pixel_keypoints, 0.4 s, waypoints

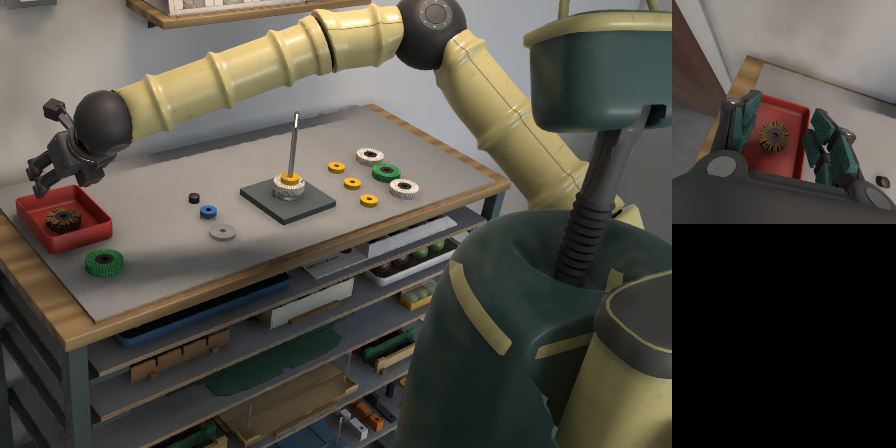R -444 -78 1275, -55 27 79, 75 -26 61, 66. Camera 756, 12 -85 -52

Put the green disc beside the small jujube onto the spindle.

R305457419245506420307480431
